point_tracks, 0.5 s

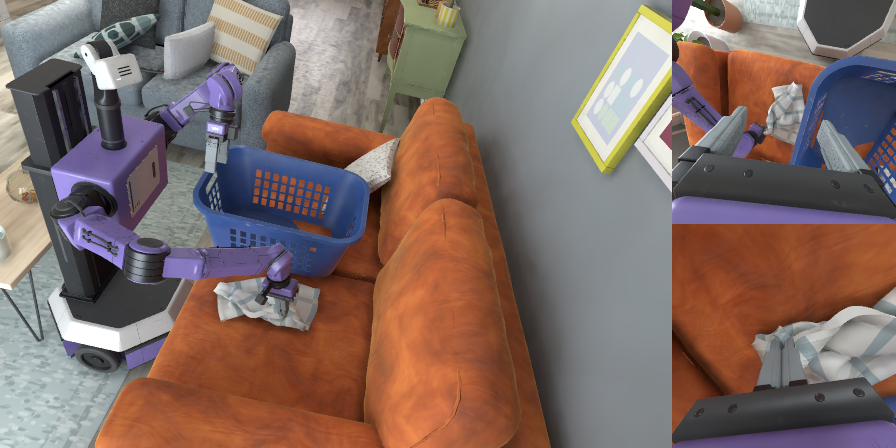R -162 261 1332, 1 78 63, -95 -19 25, 5. L -336 -172 1226, -21 90 39, 7 -38 92, 94. Camera 1202, 18 -74 -65
0: (278.7, 281.0, 1.257)
1: (285.9, 309.3, 1.329)
2: (278.5, 307.4, 1.335)
10: (220.4, 120.0, 1.180)
11: (221.8, 157.2, 1.279)
12: (208.9, 167.4, 1.174)

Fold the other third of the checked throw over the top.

0: (284.8, 265.5, 1.336)
1: (298.4, 290.7, 1.409)
2: (292.2, 289.4, 1.419)
10: (220.5, 120.1, 1.180)
11: (221.9, 157.3, 1.279)
12: (209.0, 167.5, 1.174)
